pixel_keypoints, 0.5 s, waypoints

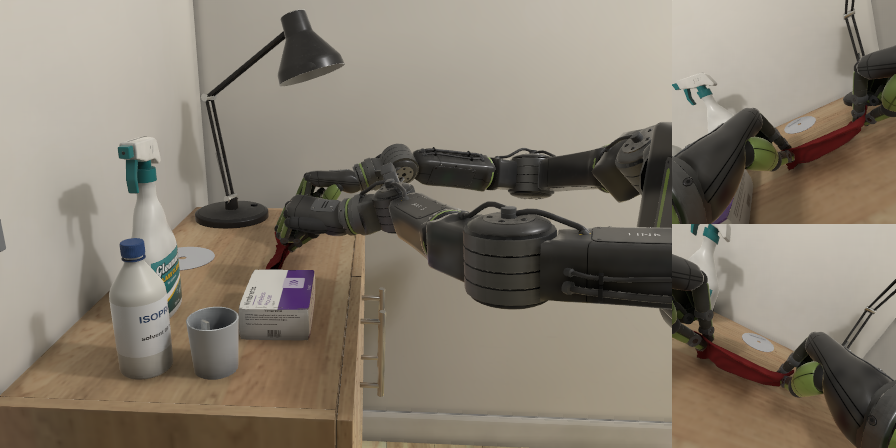R -70 -10 1116, -55 83 10, -83 -55 -8, 0, tips 5 42 123, 18 46 124, 6 45 63, -10 43 56, -22 42 51. L -82 31 990, -48 62 62, 83 55 9, 0, tips 15 -38 126, 17 -51 126, 7 -44 67, -10 -42 59, -21 -41 54. Camera 405, 0 -95 -32

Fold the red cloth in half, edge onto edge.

R518430503487509503478500503t511512497i502489495m500500501r500500500l500500500 L509477503479546503467534502t500489497i501509498m500500500r500500499l501500500
